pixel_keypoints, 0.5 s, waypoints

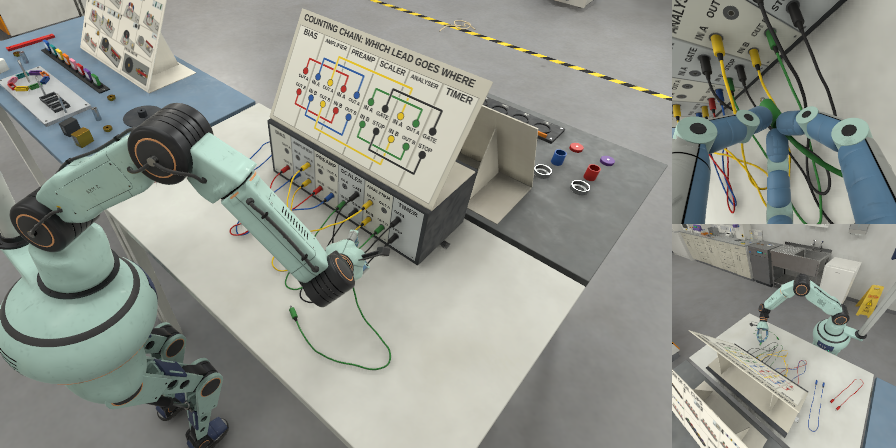R 38 66 1060, 21 -14 97, -19 97 18, 8, tips 0 -20 146, 8 -2 141, -8 -2 141. Base. Camera 925, 0 -69 -72

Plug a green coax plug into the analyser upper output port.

R506494558534487539527506541t500500500i484499491m516497490 B500500500
